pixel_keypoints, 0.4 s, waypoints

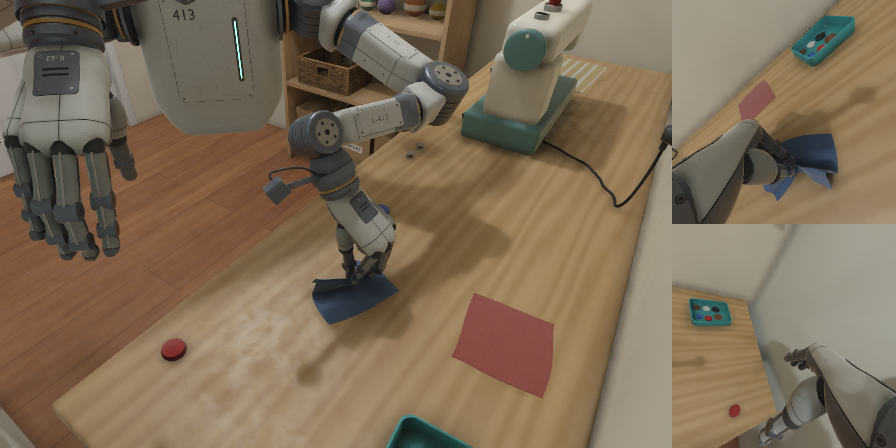R -209 -20 412, -1 78 63, 17 62 -76, 96, tips 15 -12 123, 21 106 124, 4 106 125, -13 107 122, -28 104 102. L 31 78 665, -9 74 67, -81 -44 38, 0, tips 14 -38 126, 22 -49 125, 3 -48 127, -13 -47 122, -27 -49 110. Camera 506, 1 -78 -63

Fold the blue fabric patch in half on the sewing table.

L528495482t502486496i498506498m500504498r500500500l500499500
